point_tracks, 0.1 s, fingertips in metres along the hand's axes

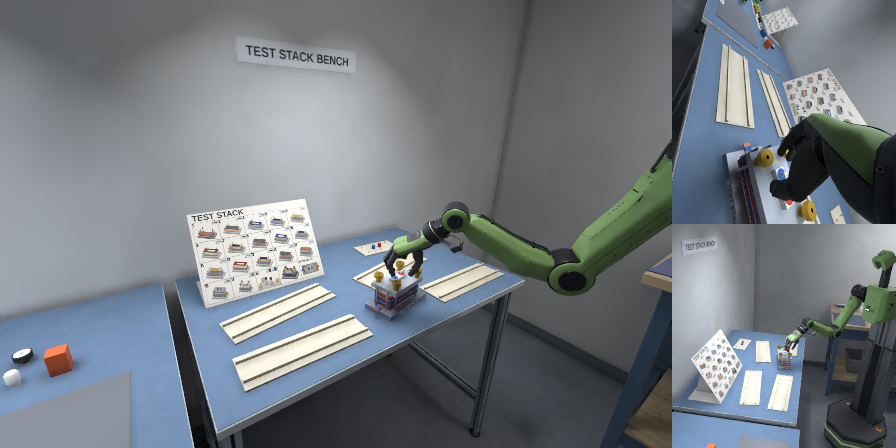R 193 138 892, -4 82 57, -99 -11 9, 36, tips 15 21 124, 24 72 125, 6 72 125, -10 41 66. Base. Camera 559, 1 -95 -32
0: (408.4, 237.8, 0.824)
1: (410.8, 271.6, 0.890)
2: (391.4, 269.2, 0.895)
3 thumb: (0.015, 0.021, 0.124)
4 index: (0.024, 0.072, 0.125)
5 middle: (0.006, 0.072, 0.125)
6 ring: (-0.010, 0.041, 0.066)
base: (0.000, 0.000, 0.000)

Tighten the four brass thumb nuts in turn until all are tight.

0: (405.8, 244.9, 0.803)
1: (407.0, 274.2, 0.884)
2: (387.9, 274.6, 0.880)
